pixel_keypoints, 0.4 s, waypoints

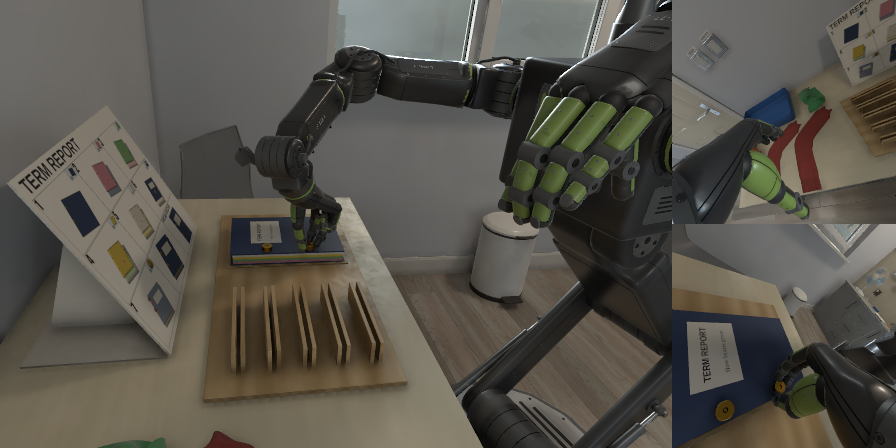R -52 35 899, -7 90 42, 58 -31 75, 13, tips 16 32 125, 25 60 125, 6 61 125, -10 43 56, -22 42 50. L 189 -25 372, -6 90 43, 92 -12 38, 96, tips 15 12 123, 21 -106 124, 4 -106 125, -13 -107 122, -28 -104 102. Base. Camera 466, 6 -90 -43

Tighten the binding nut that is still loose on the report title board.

R475438500465532493480519506t500492499i500508500m500506500r500498504l501498503 L782211500784443500679463500 B500500500
